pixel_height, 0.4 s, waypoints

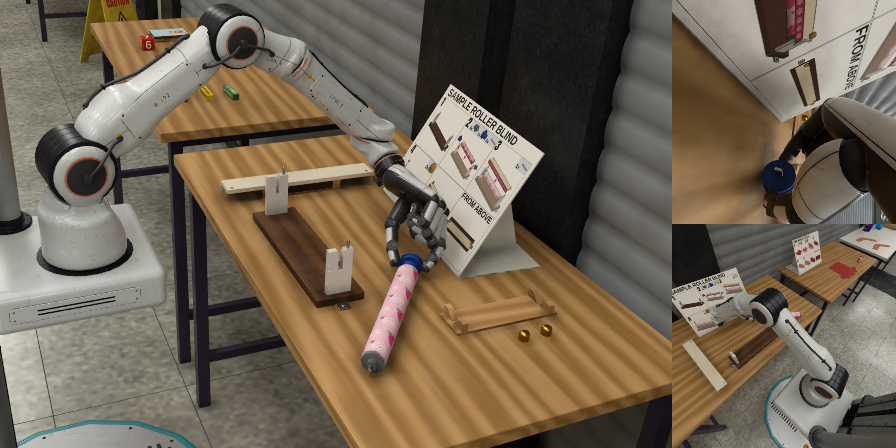R 198 847 1448, -18 67 -72, 97 -1 -25, 25, tips 21 34 176, 21 96 178, 9 64 89, -14 61 80, -31 59 73. Base. Camera 879, 2 47 88, 100 -5 0

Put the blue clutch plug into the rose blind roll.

R410262032494500501484t501514497i502486497m500500500r500500500l501499501 B500500500
